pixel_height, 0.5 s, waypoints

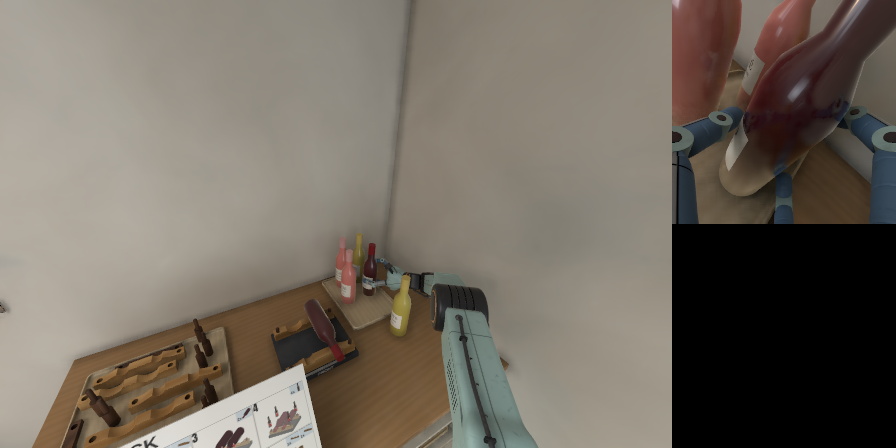R 155 651 832, -74 31 60, 63 0 77, 86, tips 0 -50 147, 45 26 147, -45 26 147. Base. Camera 743, 0 44 90, 100 0 0

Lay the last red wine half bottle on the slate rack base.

R372274094500499500469t500521506i480488504m512491506 B500500500
